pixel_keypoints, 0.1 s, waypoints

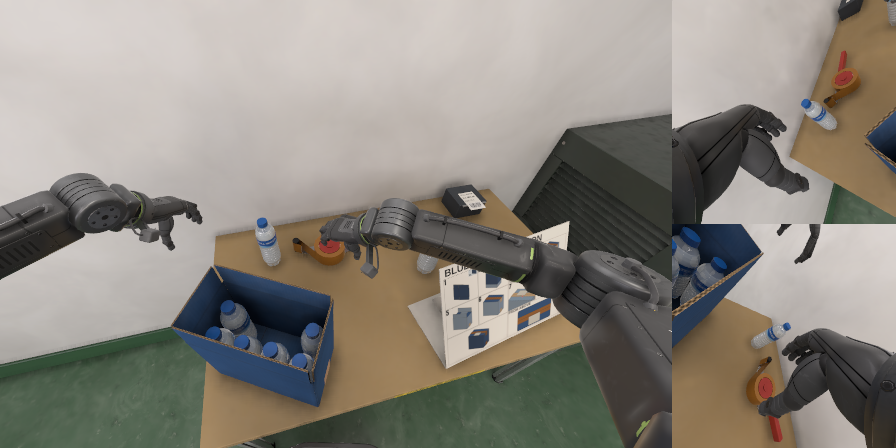R 11 56 621, 2 49 87, -87 -42 25, 68, tips 12 -1 104, 17 79 105, 3 80 105, -10 80 103, -23 80 90. L -332 17 592, -8 64 77, -36 70 -62, 68, tips 12 1 104, 18 -79 106, 4 -80 105, -11 -80 102, -23 -80 90. Base. Head 1 47. Camera 793, 0 -68 -73

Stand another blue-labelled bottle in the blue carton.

R567473634577528598547496620t501500500i500500500m500500500r500500500l500501500 L381445670381510663402478639t500500500i500500500m500500500l500500500 B500500500 E499500
